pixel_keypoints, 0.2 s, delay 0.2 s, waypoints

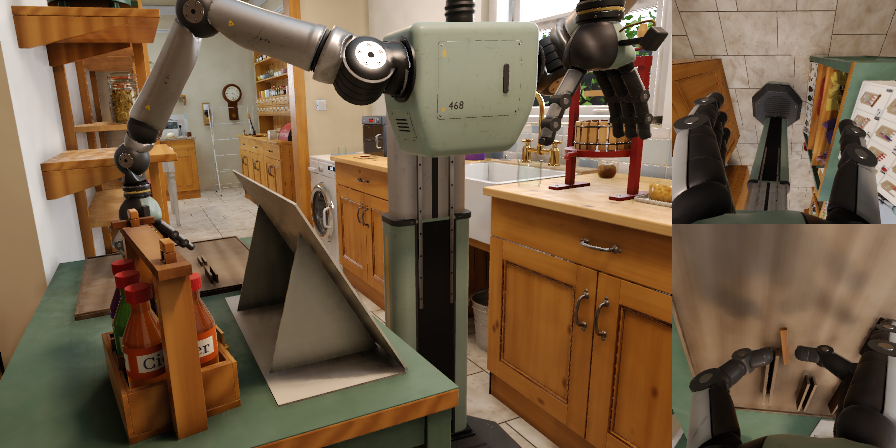R -449 80 1173, 5 97 23, 79 -18 58, 22, tips 0 -21 129, 23 100 132, 0 19 130, -23 102 129. L 370 -135 719, 5 97 23, -96 11 -27, 126, tips 0 76 145, 23 -74 147, 0 -74 147, -23 -74 147. Base. Camera 1227, -5 -97 -23

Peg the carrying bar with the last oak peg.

R305488504302565502323557506t500500500i500503497m500500500r500501500 L757230501709364501791356501 B500500500
